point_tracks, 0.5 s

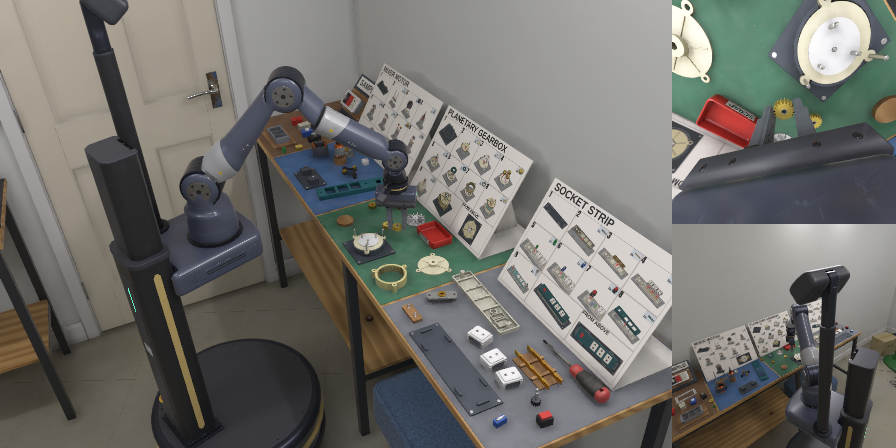R 175 2 1843, 8 83 56, -97 -5 22, 28. Base. Camera 1088, -8 -83 -55
0: (395.0, 187.8, 1.777)
1: (404.7, 224.2, 1.838)
2: (388.0, 223.3, 1.849)
base: (0.000, 0.000, 0.000)

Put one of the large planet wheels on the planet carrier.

0: (368.4, 183.4, 1.715)
1: (374.6, 220.5, 1.781)
2: (367.2, 221.0, 1.782)
